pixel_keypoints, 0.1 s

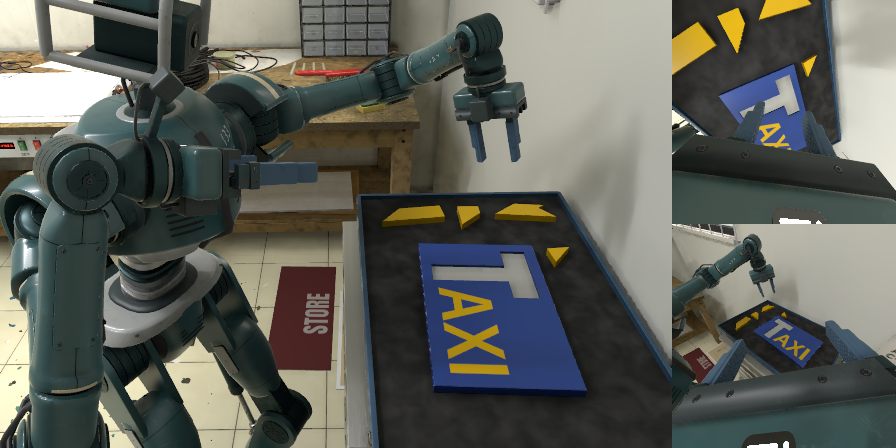R -69 -62 657, 78 -8 62, 63 15 -77, 110. L 287 -124 1049, 26 88 41, 78 6 -62, 53. Base. Camera 695, -1 -83 -55

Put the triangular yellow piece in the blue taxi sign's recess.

R336419500 L672332502700427511661423511 B500500500
